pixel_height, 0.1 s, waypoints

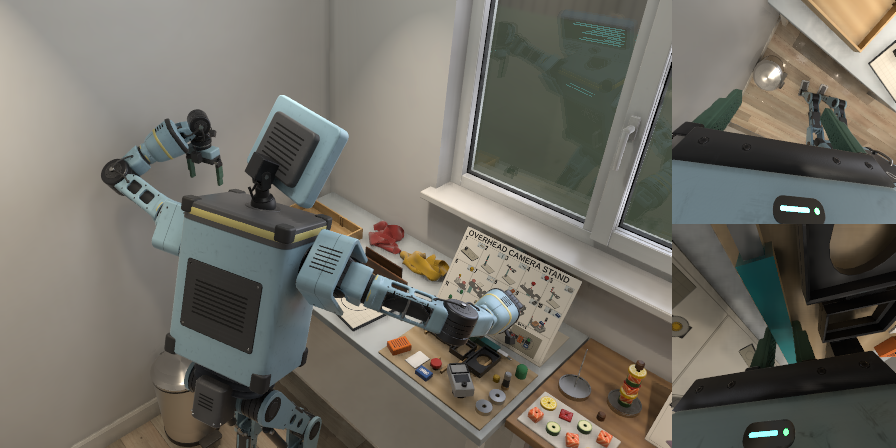R 459 1343 1369, -28 91 31, -75 -1 -66, 23. L -456 965 1760, -1 100 1, 88 1 -47, 110. Base. Camera 1370, 0 55 83, 100 0 0

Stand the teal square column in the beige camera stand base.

R474323075500500500477 L205177405499501499500 B500500500
